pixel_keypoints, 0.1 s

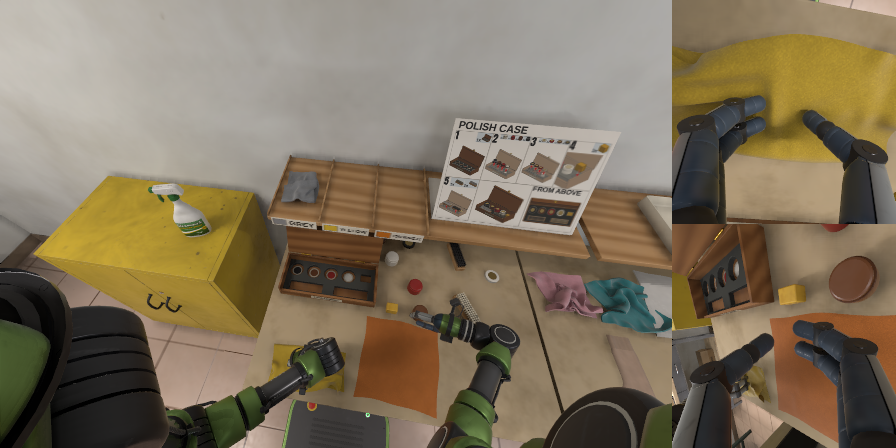R 266 306 869, -53 11 84, 76 51 41, 19, tips 0 -18 145, 12 17 146, -12 17 146. L -94 476 885, 0 60 80, -99 -9 6, 35, tips 0 27 146, 12 -26 146, -12 -25 146. Base. Camera 1811, 0 -60 -80

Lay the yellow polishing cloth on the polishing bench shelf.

R612650500575634498585643502t500499500i500500500m500500500 L468702502465711502478713502t500496500i500503500m500503500 B500500500
